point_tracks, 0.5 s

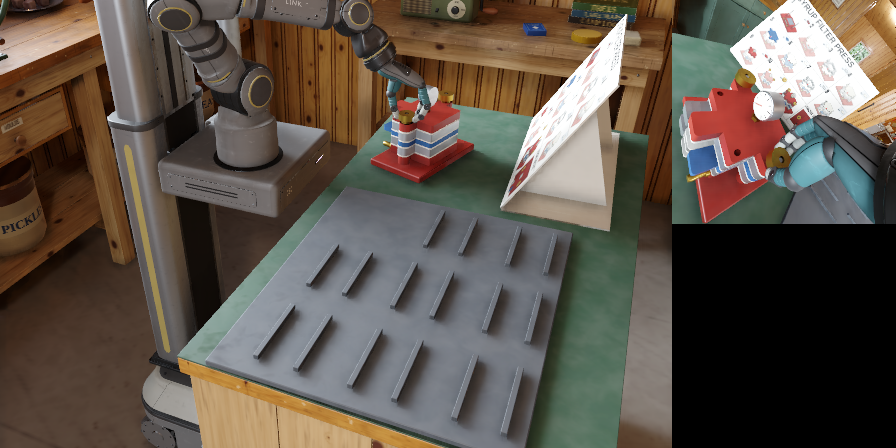R 138 -214 1299, 1 84 55, 98 11 -18, 23, tips 13 22 104, 19 57 106, 4 57 105. Base. Camera 657, -1 -84 -55
0: (408.7, 53.5, 1.233)
1: (394.7, 112.7, 1.303)
2: (416.5, 114.3, 1.295)
3: (0.013, 0.022, 0.104)
4: (0.019, 0.057, 0.106)
5: (0.004, 0.057, 0.105)
base: (0.000, 0.000, 0.000)

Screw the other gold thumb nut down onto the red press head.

0: (408.8, 53.7, 1.233)
1: (398.8, 112.9, 1.302)
2: (412.7, 114.6, 1.295)
3: (0.015, 0.047, 0.095)
4: (0.017, 0.038, 0.099)
5: (0.004, 0.047, 0.101)
